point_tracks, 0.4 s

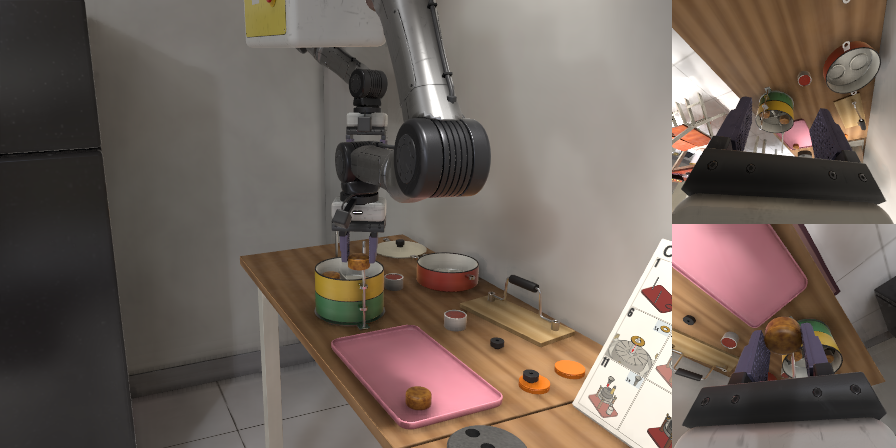R 43 55 1151, 1 96 28, -99 -3 14, 39. L 76 -171 1545, -1 99 14, 98 4 -21, 70. Base. Camera 562, -1 -96 -27
0: (358.3, 189.7, 1.118)
1: (374.1, 253.4, 1.147)
2: (342.3, 252.1, 1.156)
10: (366.6, 105.3, 1.528)
11: (383.5, 154.6, 1.535)
12: (347.9, 153.9, 1.554)
base: (0.000, 0.000, 0.000)

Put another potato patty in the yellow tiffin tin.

0: (344.2, 162.8, 1.205)
1: (357.6, 223.5, 1.228)
2: (331.4, 220.8, 1.248)
10: (366.5, 105.2, 1.529)
11: (383.3, 154.6, 1.536)
12: (347.8, 153.8, 1.555)
